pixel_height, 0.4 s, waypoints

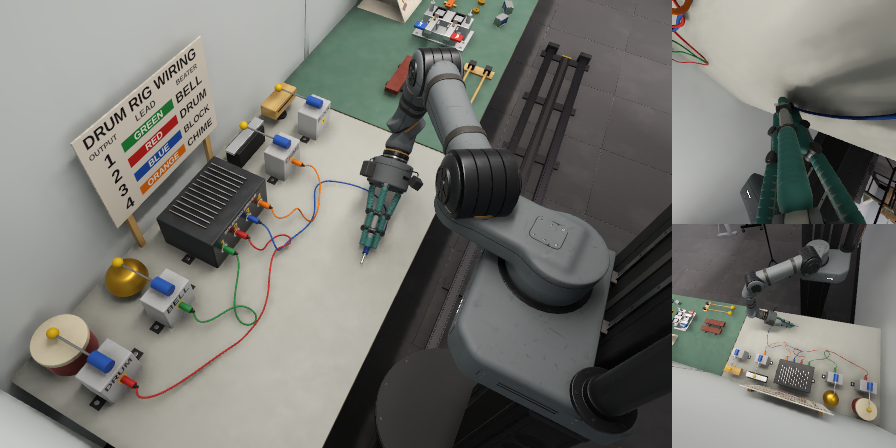R 142 954 624, -26 57 -78, 18 82 54, 17. Base. Camera 980, 5 82 57, 100 -7 0

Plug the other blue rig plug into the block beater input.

R369236045499501500483 B500499500
